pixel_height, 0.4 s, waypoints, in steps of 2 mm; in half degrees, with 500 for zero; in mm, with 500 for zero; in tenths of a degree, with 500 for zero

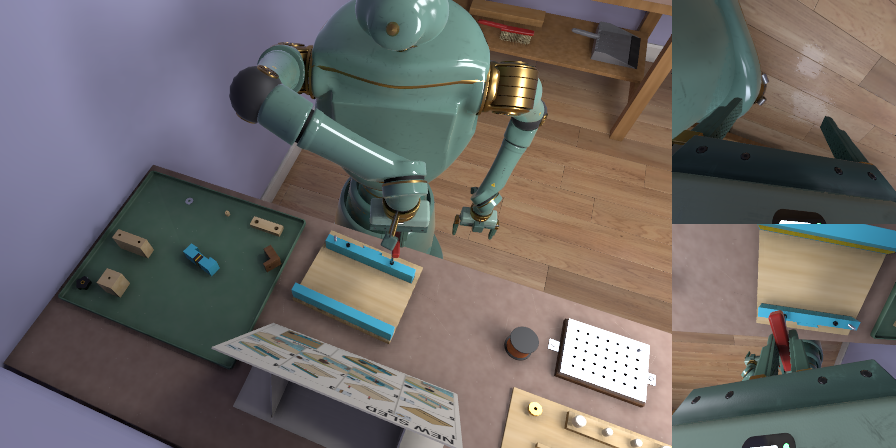R 98 895 518, 0 100 0, -100 0 8, 15. L 422 1455 866, 0 100 0, 99 0 -17, 110. Base. Camera 1871, -3 85 53, 100 3 0

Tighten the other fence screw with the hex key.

R395240487501602500485 L471232208 B500500500
